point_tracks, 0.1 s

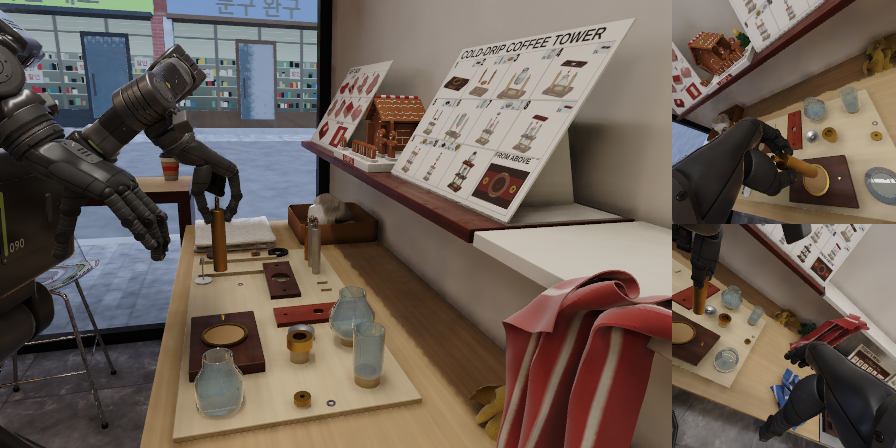R -280 30 559, -2 96 28, 99 -3 16, 96, tips 15 -12 123, 21 106 124, 4 106 125, -13 107 122, -28 104 102. L -211 -16 803, -2 96 28, -77 16 -61, 17, tips 15 -29 125, 24 -60 125, 6 -61 125, -10 -43 56, -22 -41 51. Base. Camera 1281, 2 -96 -27
0: (97.6, 150.3, 0.526)
1: (59.8, 248.9, 0.550)
2: (159.0, 245.4, 0.568)
3: (0.015, -0.012, 0.123)
4: (0.021, 0.106, 0.124)
5: (0.004, 0.106, 0.125)
6: (-0.013, 0.107, 0.122)
7: (-0.028, 0.104, 0.102)
10: (213.8, 146.3, 0.769)
11: (207.5, 215.4, 0.791)
12: (226.9, 212.3, 0.814)
13: (0.015, -0.029, 0.125)
14: (0.024, -0.060, 0.125)
15: (0.006, -0.061, 0.125)
16: (-0.010, -0.043, 0.056)
17: (-0.022, -0.041, 0.051)
base: (0.000, 0.000, 0.000)

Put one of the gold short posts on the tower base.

0: (98.1, 150.3, 0.527)
1: (60.2, 248.8, 0.551)
2: (159.4, 245.2, 0.569)
10: (216.0, 181.9, 0.768)
11: (213.6, 249.4, 0.794)
12: (225.4, 247.0, 0.808)
13: (0.016, -0.046, 0.120)
14: (0.023, -0.053, 0.123)
15: (0.006, -0.052, 0.121)
16: (-0.010, -0.042, 0.056)
17: (-0.021, -0.041, 0.051)
